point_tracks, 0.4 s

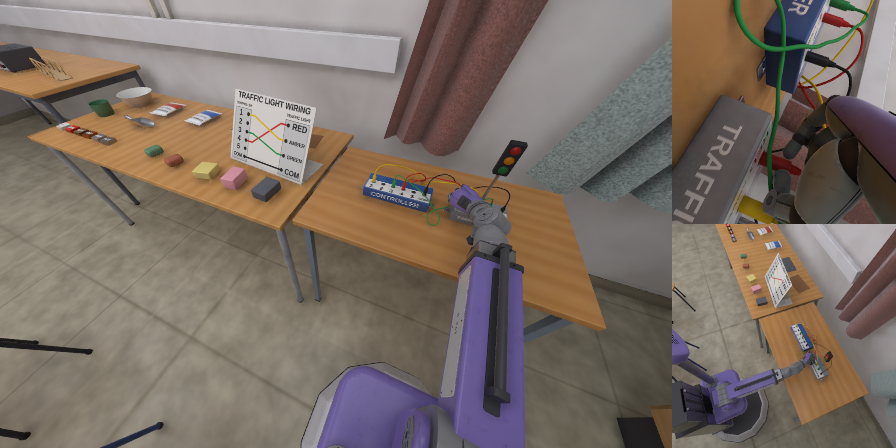R 463 -87 801, 65 -19 73, -69 -54 48, 0, tips 17 34 104, 19 62 104, 7 33 79, -8 30 72, -18 30 64. Base. Head 23 49. Camera 610, 0 -66 -75
0: (455.9, 202.8, 0.713)
1: (467.3, 199.9, 0.796)
2: (461.9, 197.2, 0.805)
3: (0.017, 0.034, 0.104)
4: (0.019, 0.062, 0.104)
5: (0.007, 0.033, 0.079)
6: (-0.008, 0.030, 0.072)
7: (-0.018, 0.030, 0.064)
base: (0.000, 0.000, 0.000)
head: (0.401, 0.849)

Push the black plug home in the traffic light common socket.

0: (460.1, 195.7, 0.685)
1: (471.5, 194.2, 0.768)
2: (464.1, 190.7, 0.780)
3: (0.018, 0.030, 0.104)
4: (0.018, 0.065, 0.105)
5: (0.006, 0.036, 0.086)
6: (-0.008, 0.031, 0.077)
7: (-0.017, 0.032, 0.069)
head: (0.399, 0.849)
